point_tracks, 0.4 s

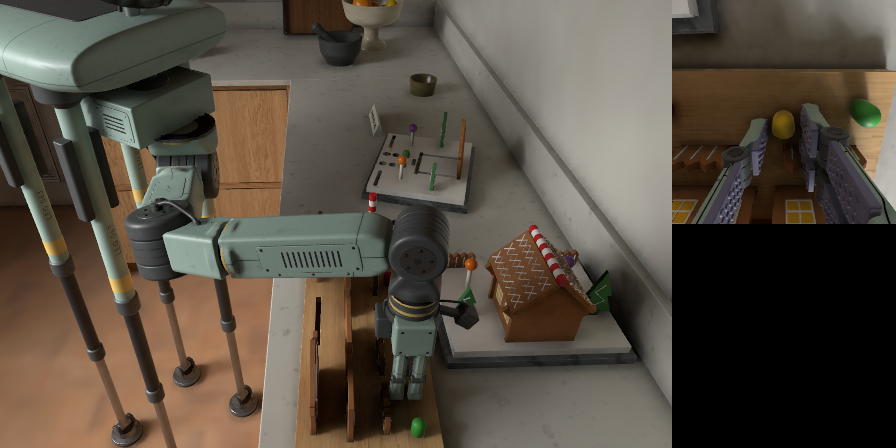R 98 221 773, 0 81 59, 0 59 -81, 27. Base. Camera 682, 0 -81 -59
0: (410.4, 317.7, 0.703)
1: (401.9, 363.8, 0.792)
2: (405.2, 390.4, 0.754)
base: (0.000, 0.000, 0.000)

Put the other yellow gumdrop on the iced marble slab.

0: (410.9, 317.4, 0.704)
1: (402.7, 366.2, 0.789)
2: (405.3, 387.1, 0.760)
